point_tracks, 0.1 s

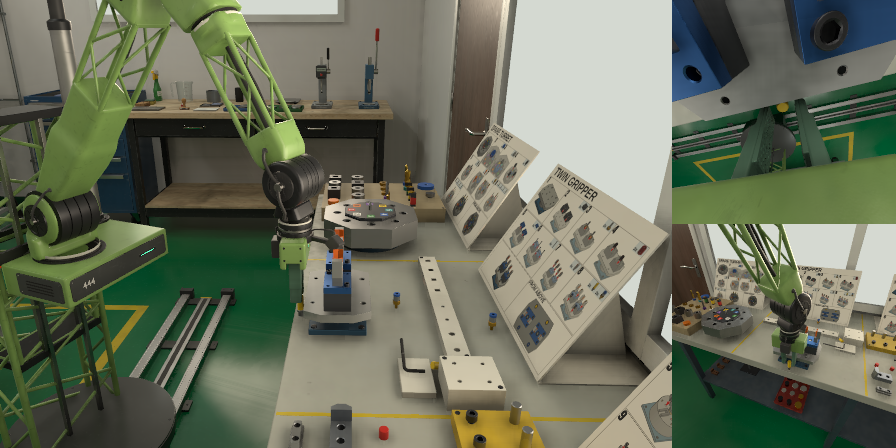R -77 147 1019, 0 94 35, -3 35 -94, 27. Camera 535, 0 -94 -35
0: (294.6, 241.2, 0.977)
1: (297.4, 291.5, 1.040)
2: (295.0, 302.8, 0.997)

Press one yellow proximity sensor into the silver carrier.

0: (295.2, 246.9, 0.981)
1: (298.1, 296.7, 1.044)
2: (295.7, 308.1, 1.001)
